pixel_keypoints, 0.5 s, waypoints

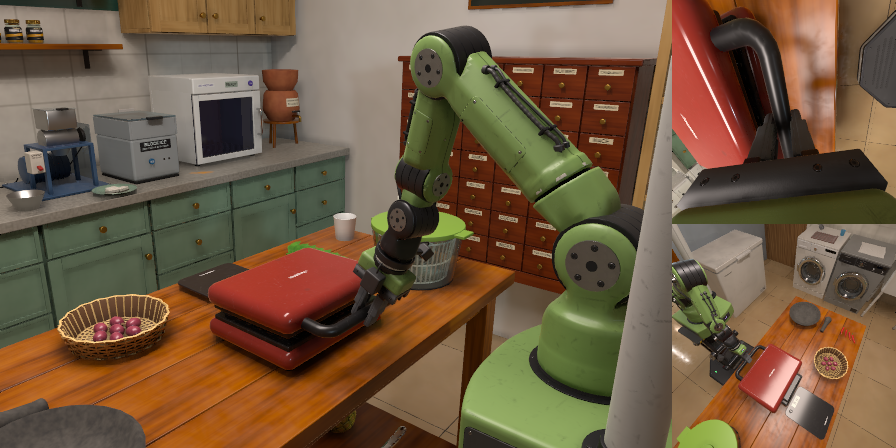R 54 164 1026, -32 78 53, 70 58 -42, 22. Camera 559, 0 -95 -30

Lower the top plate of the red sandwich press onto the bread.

R552560501515615506542649494
